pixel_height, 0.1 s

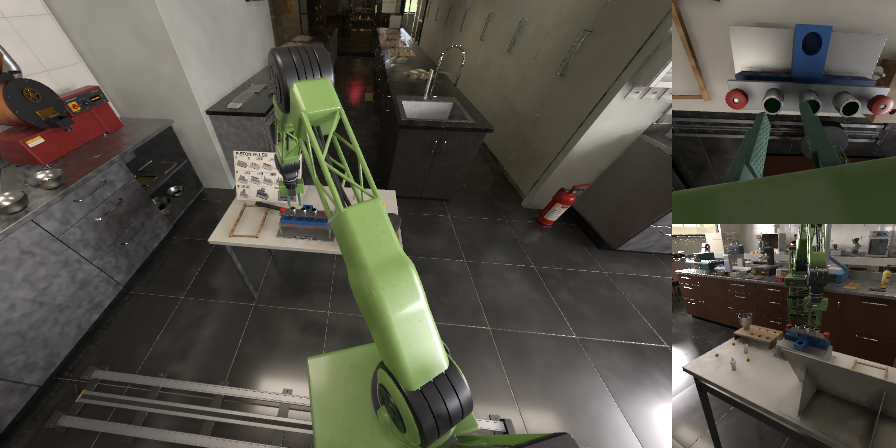R -204 741 842, 1 100 0, 98 -1 20, 39. Base. Camera 938, 0 72 69, 100 0 0

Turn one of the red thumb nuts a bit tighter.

R292204197500481500500 B500500500
